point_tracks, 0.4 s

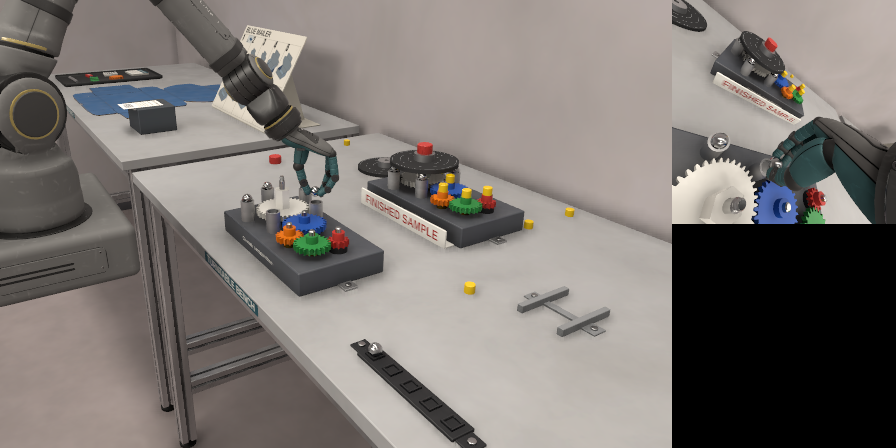R -34 -61 1041, 0 92 40, 100 -2 5, 11, tips 13 25 105, 18 49 106, 3 47 105. Base. Camera 457, 0 -92 -40
0: (314.6, 119.0, 0.994)
1: (306.3, 187.7, 1.040)
2: (324.2, 187.4, 1.042)
3: (0.013, 0.025, 0.105)
4: (0.018, 0.049, 0.106)
5: (0.003, 0.047, 0.105)
base: (0.000, 0.000, 0.000)

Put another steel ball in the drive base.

0: (314.6, 121.7, 0.996)
1: (309.6, 190.0, 1.043)
2: (321.2, 189.8, 1.044)
3: (0.014, 0.035, 0.102)
4: (0.017, 0.040, 0.103)
5: (0.004, 0.045, 0.104)
